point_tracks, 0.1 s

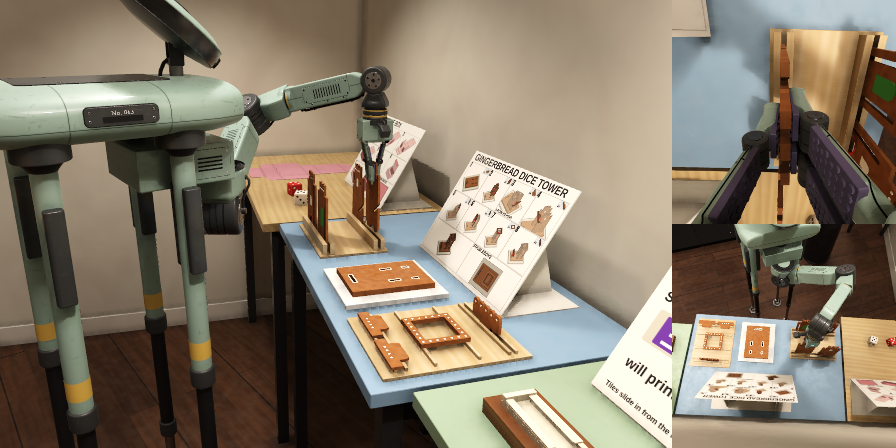R 100 -134 1483, -1 95 32, -96 8 -27, 5. Base. Camera 1418, 1 -95 -32
0: (373.8, 128.2, 1.444)
1: (376.9, 172.8, 1.486)
2: (368.0, 173.3, 1.479)
base: (0.000, 0.000, 0.000)

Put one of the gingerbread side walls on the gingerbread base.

0: (376.5, 122.5, 1.418)
1: (378.5, 168.0, 1.461)
2: (371.5, 168.5, 1.455)
